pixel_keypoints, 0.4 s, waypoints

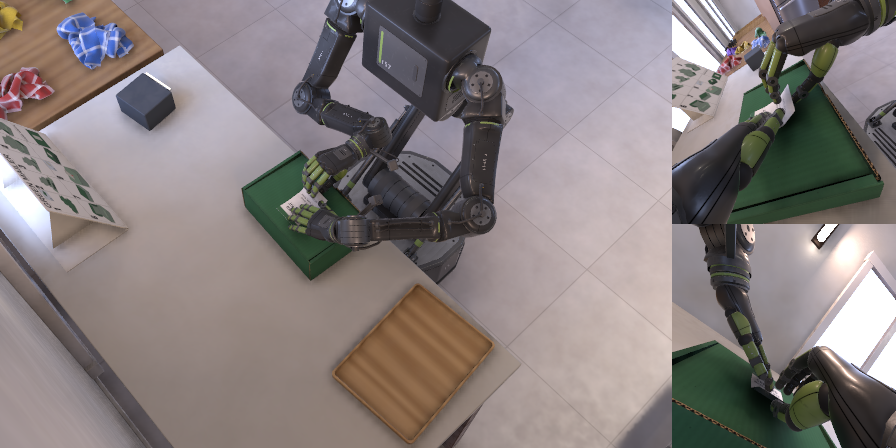R -51 -82 1899, -57 73 39, -54 3 -84, 13, tips 15 32 124, 21 61 125, 5 61 125, -13 61 121, -28 64 109. L -18 28 1887, 5 42 91, 77 56 -30, 31, tips 55 -104 75, 27 -143 97, 5 -156 98, -18 -146 94, -40 -123 85. Base. Camera 2506, 1 -50 -87

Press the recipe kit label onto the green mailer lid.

R506398500484451502475451498t500500500i500500500m500500500r500500500l500500500 L488485503499522503486508502t500500500i500501500m498506507r499502502l500501501 B500500500
